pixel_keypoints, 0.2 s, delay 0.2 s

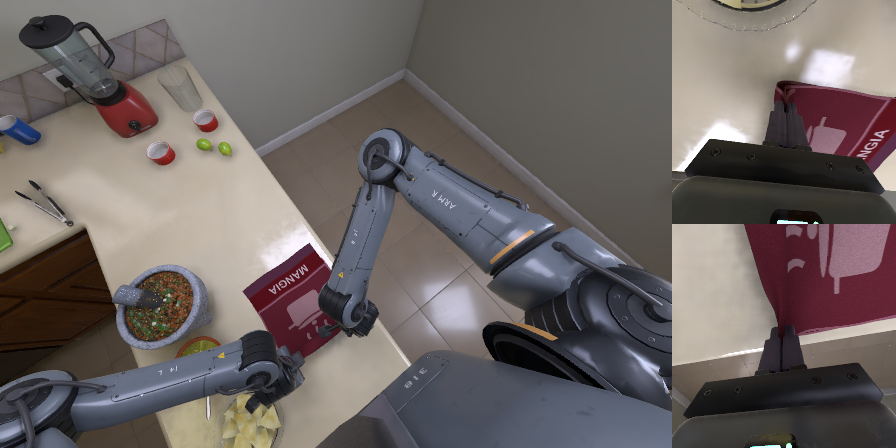R 51 277 727, 0 36 93, -58 -76 30, 6. L -124 390 682, 0 37 93, -57 -77 30, 4. Base. Camera 839, 0 -36 -93

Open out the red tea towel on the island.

R527654532525656530520648526 L457735535462717527466724531 B500500500
